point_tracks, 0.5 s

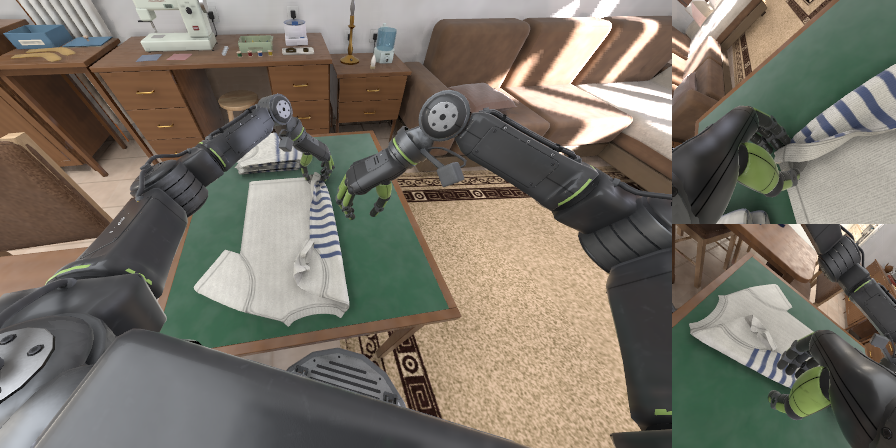R 56 -25 478, -2 61 79, -100 6 -6, 31, tips 15 24 124, 21 70 125, 4 70 125, -13 70 122, -28 72 109. L -62 -147 705, -11 62 78, -98 8 -20, 34, tips 15 -22 124, 21 -71 125, 4 -72 125, -12 -72 121, -28 -74 109. Base. Head 14 52. Camera 1244, 2 -61 -79
0: (369.3, 165.1, 0.383)
1: (373.5, 210.5, 0.479)
2: (349.7, 211.8, 0.476)
3: (0.015, 0.024, 0.124)
4: (0.021, 0.070, 0.125)
5: (0.004, 0.070, 0.125)
6: (-0.013, 0.070, 0.122)
7: (-0.028, 0.072, 0.109)
10: (316.8, 141.2, 0.612)
11: (306.3, 176.2, 0.700)
12: (323.6, 175.5, 0.710)
13: (0.015, -0.022, 0.124)
14: (0.021, -0.071, 0.125)
15: (0.004, -0.072, 0.125)
16: (-0.012, -0.072, 0.121)
17: (-0.028, -0.074, 0.109)
base: (0.000, 0.000, 0.000)
head: (0.245, 0.907)

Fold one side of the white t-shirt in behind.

0: (369.1, 165.1, 0.382)
1: (373.3, 210.5, 0.479)
2: (349.4, 211.8, 0.476)
4: (0.021, 0.071, 0.125)
7: (-0.028, 0.071, 0.109)
10: (308.6, 142.6, 0.607)
11: (296.0, 177.1, 0.691)
12: (313.5, 177.4, 0.706)
13: (0.015, -0.022, 0.125)
